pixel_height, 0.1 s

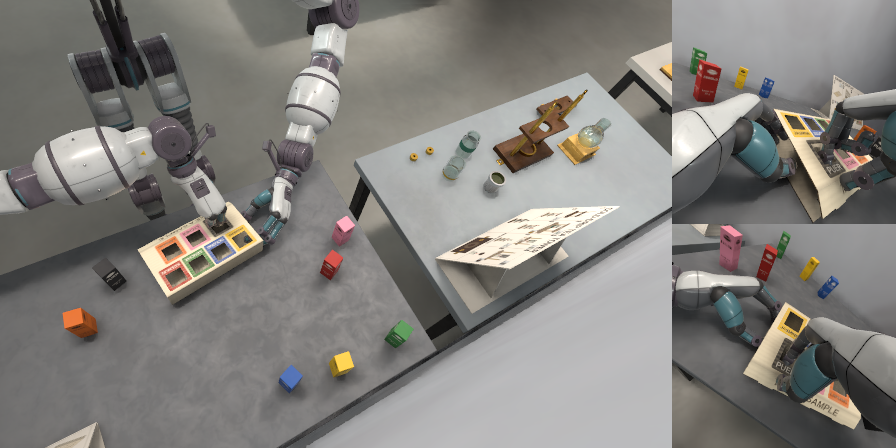R -178 1006 534, -6 99 8, 60 10 -79, 1, tips 22 46 150, 24 80 156, 9 55 79. L -83 1027 508, -71 48 -51, -46 23 86, 38, tips 24 -31 153, 29 -89 155, 7 -90 154. Base. Camera 1049, 13 88 46, 99 -15 0

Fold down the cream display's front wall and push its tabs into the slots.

R211214045482500485499t502514495i504473490m500500500 L246229017501500500502t497503500i500501500m499501500 B500500500
